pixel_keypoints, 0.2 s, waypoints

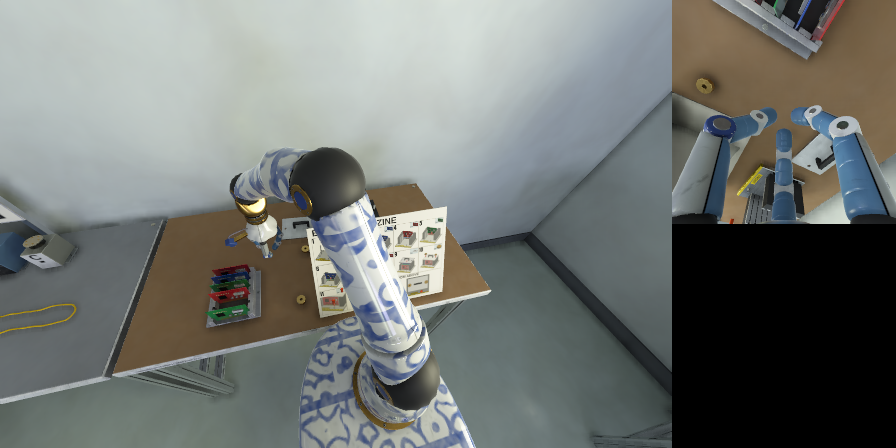R -213 81 739, 0 66 75, -19 -73 65, 18, tips 0 -17 146, 15 9 147, -14 8 146. Base. Camera 1595, 0 -66 -75

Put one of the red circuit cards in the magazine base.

R402519465414561471415550464t500500500i500500500m500500500 B500500500
